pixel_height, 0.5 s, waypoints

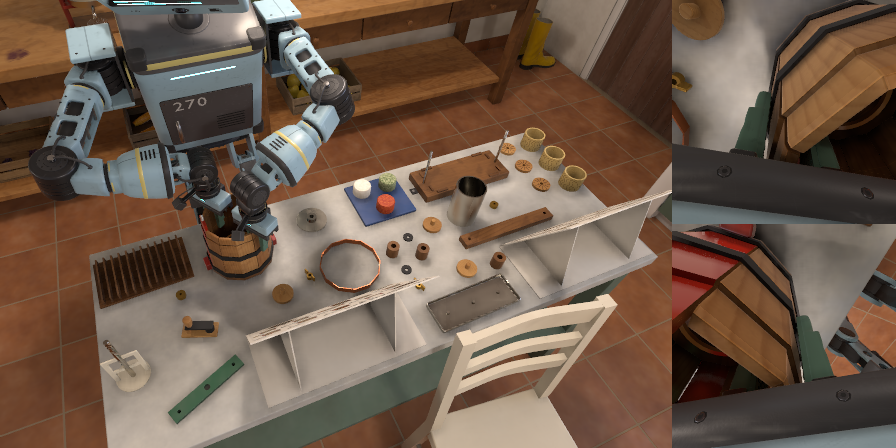R -307 993 812, -1 100 0, -84 -1 54, 23. L -179 990 732, 0 100 0, -84 0 54, 24. Base. Camera 1094, 2 78 63, 100 -3 0

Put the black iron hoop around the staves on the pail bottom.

R213218102499500499499 L259243103500500500499
